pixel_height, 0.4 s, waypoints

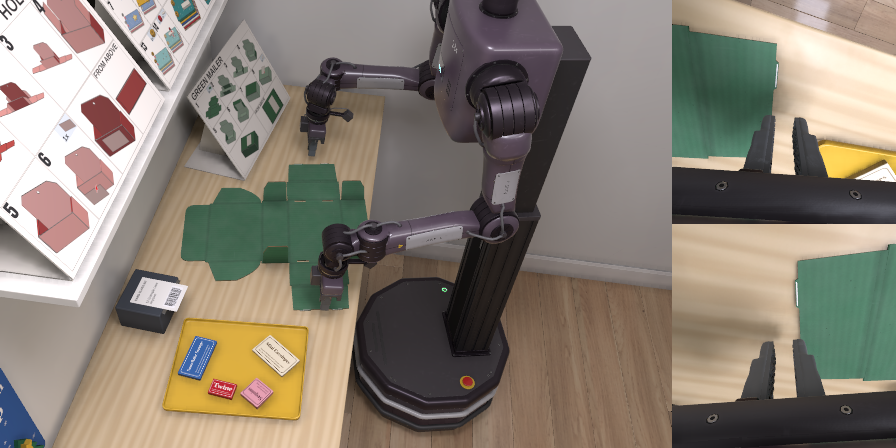R -9 1301 1516, -11 99 2, 8 3 -100, 16. L 36 1300 958, -10 99 -4, 8 -3 -100, 16. Base. Camera 1349, 4 73 68, 100 -5 0

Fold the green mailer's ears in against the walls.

R314154017501500489500 L328312017500499490500 B500500500
